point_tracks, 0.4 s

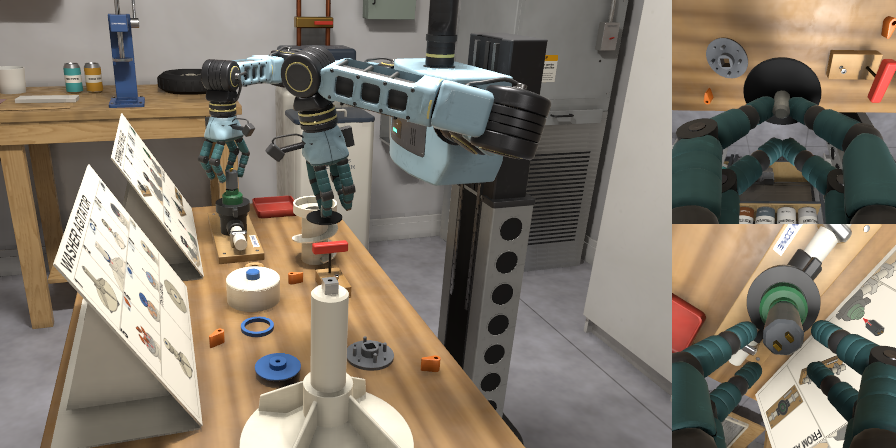R -255 -119 1401, -2 93 37, -59 28 -75, 39, tips 18 -27 131, 19 28 131, -19 26 131, -19 -26 131. L -1 -33 1006, 18 89 41, -27 -36 89, 6, tips 19 9 130, 19 -13 130, -19 -7 130, -19 4 130. Base. Camera 568, 2 -93 -37
0: (222.3, 120.2, 1.357)
1: (233.8, 168.9, 1.423)
2: (215.2, 174.5, 1.379)
3: (0.018, -0.027, 0.131)
4: (0.019, 0.028, 0.131)
5: (-0.019, 0.026, 0.131)
6: (-0.019, -0.026, 0.131)
10: (320.6, 134.0, 0.956)
11: (332.1, 200.6, 1.017)
12: (336.3, 205.6, 0.994)
13: (0.019, 0.009, 0.130)
14: (0.019, -0.013, 0.130)
15: (-0.019, -0.007, 0.130)
16: (-0.019, 0.004, 0.130)
base: (0.000, 0.000, 0.000)

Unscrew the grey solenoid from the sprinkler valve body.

0: (225.6, 118.7, 1.362)
1: (240.1, 168.8, 1.418)
2: (215.9, 171.6, 1.393)
4: (0.019, 0.027, 0.131)
5: (-0.019, 0.027, 0.131)
10: (320.6, 134.0, 0.956)
11: (332.5, 201.1, 1.014)
12: (335.8, 205.0, 0.996)
13: (0.019, -0.004, 0.124)
14: (0.019, 0.008, 0.119)
15: (-0.019, 0.013, 0.119)
16: (-0.019, -0.016, 0.118)
